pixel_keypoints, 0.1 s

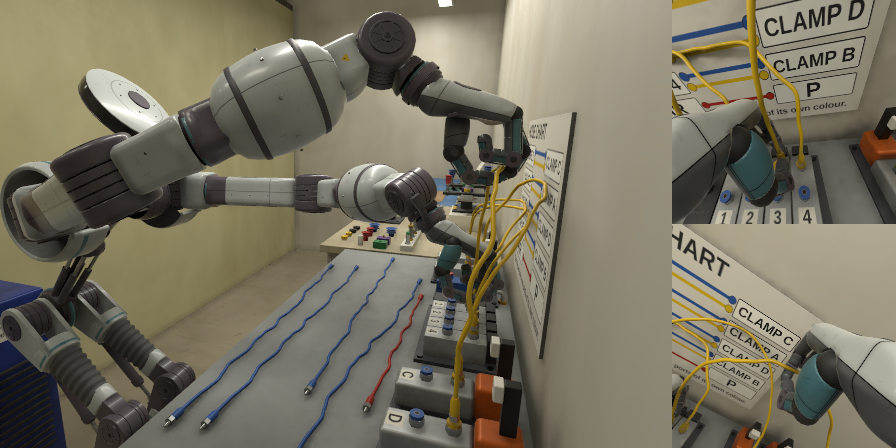R 233 -57 611, 23 96 15, 92 -16 -35, 0, tips 23 50 134, 28 65 136, 9 56 79. L 261 155 809, -4 99 -13, -100 -4 5, 0, tips 25 -42 133, 27 -70 135, 9 -56 79. Base. Camera 433, 1 -97 -22

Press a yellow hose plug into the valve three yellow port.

R653324501660446500674443500t501507496i501493496m500500501 L638530515633620515645621515t501488495i502510494m500500500 B500500500
